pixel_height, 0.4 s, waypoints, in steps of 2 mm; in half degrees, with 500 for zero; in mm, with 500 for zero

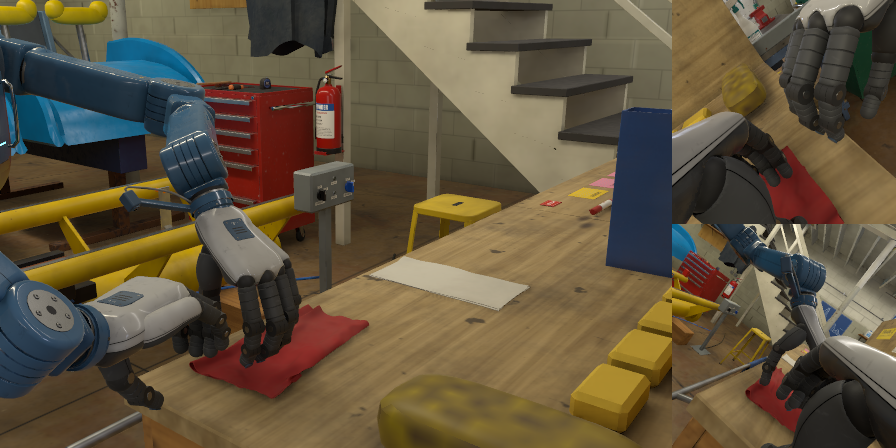R -214 420 798, 19 86 47, 35 -51 79, 60, tips 21 26 176, 30 107 178, 6 107 178, -17 108 173, -39 110 155. L -148 444 916, -4 100 -5, -72 0 69, 52, tips 22 -30 177, 30 -103 178, 6 -103 178, -18 -104 173, -39 -107 155. Camera 1345, 0 28 96, 100 1 0

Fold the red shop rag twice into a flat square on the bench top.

R168368463500500500499t500500500i500499500l500500500 L233345449501500500500t500501500i500501500m500500500r500499500l500500500
